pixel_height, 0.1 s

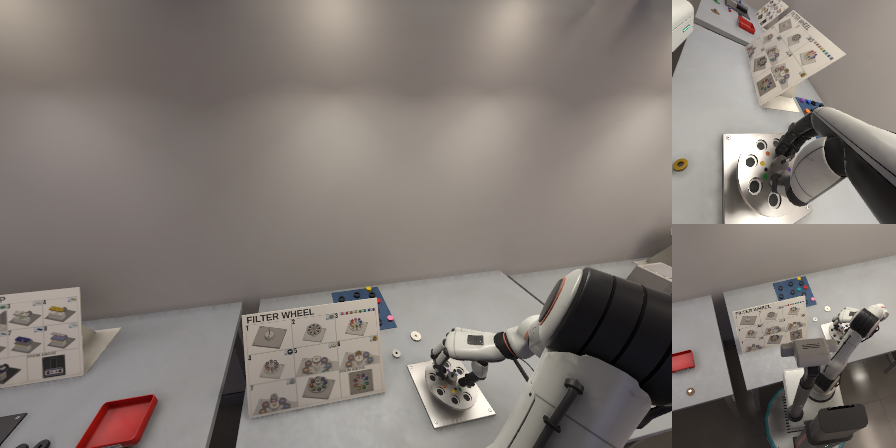R 363 746 397, -5 100 0, -87 -4 49, 34, tips 21 38 176, 33 93 178, 9 93 177, -15 60 82, -32 59 75. Base. Camera 818, 0 47 88, 100 0 0

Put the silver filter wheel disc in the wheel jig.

R452375071500500500506t500496501i500501500m500501500r501497506l501497507
